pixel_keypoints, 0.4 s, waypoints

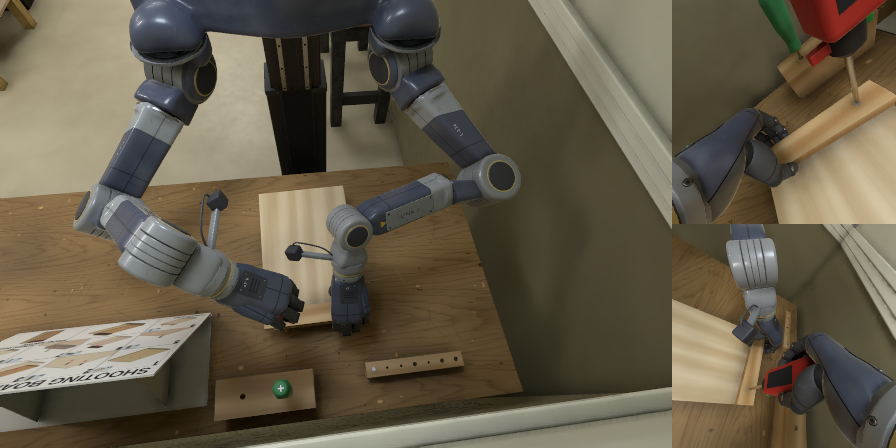R -109 132 607, -4 44 90, 98 18 -4, 34, tips 0 19 122, 20 66 124, 5 70 125, -13 76 122, -28 65 110. L 5 192 760, -6 39 92, -9 -92 38, 33, tips 15 -22 124, 23 -70 125, 5 -70 125, -12 -70 121, -28 -66 109. Base. Camera 819, 2 -46 -89

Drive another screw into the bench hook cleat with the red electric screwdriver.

R428582498427608498449615499t518547482i500479492m499484495r500493498l500500500 L506614500500616496502643504t503456481i498527490m500514496r500506498l500500500 B500500500
